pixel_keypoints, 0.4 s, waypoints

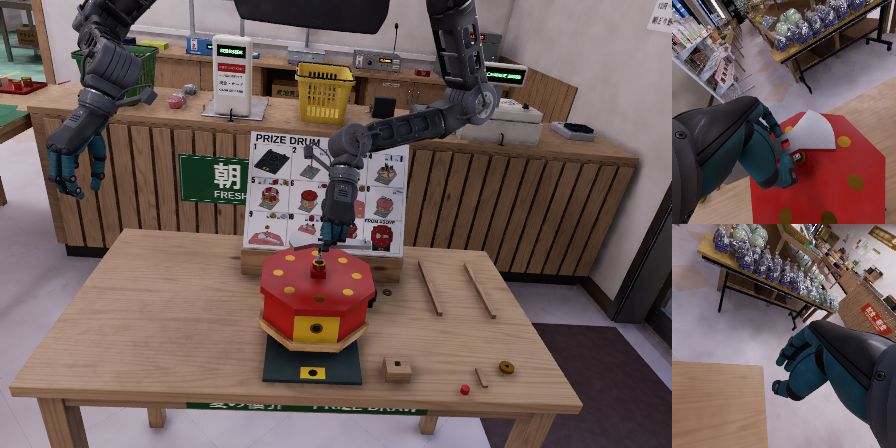R -450 -66 820, -10 88 47, -44 38 -81, 22, tips 15 29 124, 24 66 126, 7 65 125, -10 41 66. L -26 45 952, -23 86 45, -5 -48 88, 16, tips 17 -25 107, 18 -67 108, 6 -45 63, -10 -43 56. Base. Camera 1516, 10 -88 -47

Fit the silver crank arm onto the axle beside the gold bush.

R239346500261438500240449500t500500500i500500500m500500500r500499500 L498477516486546508486554522t500493497i501509496m500501501r500500500 B500500500
